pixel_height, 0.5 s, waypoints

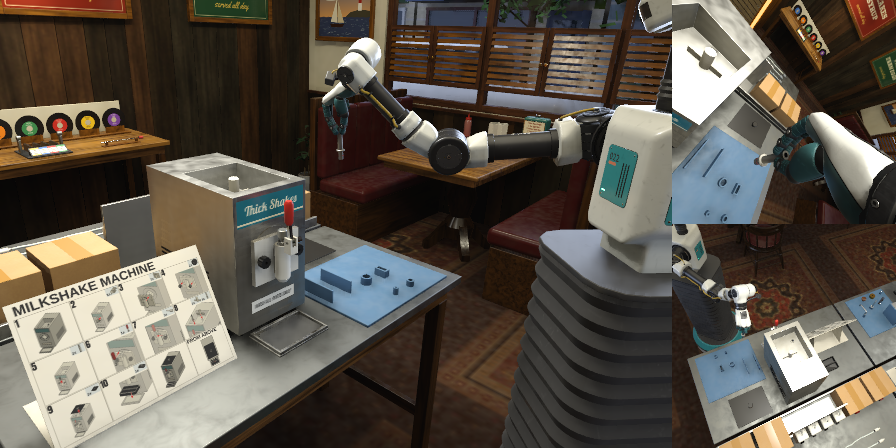R 16 250 1347, 17 97 15, -71 1 71, 4, tips 15 36 124, 24 52 125, 7 58 125, -10 43 56, -22 42 51. Base. Camera 759, 1 36 93, 100 -3 0

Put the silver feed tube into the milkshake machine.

R338128510500500500496t501514495i499497499m499490495r500499500l501500500 B516394624
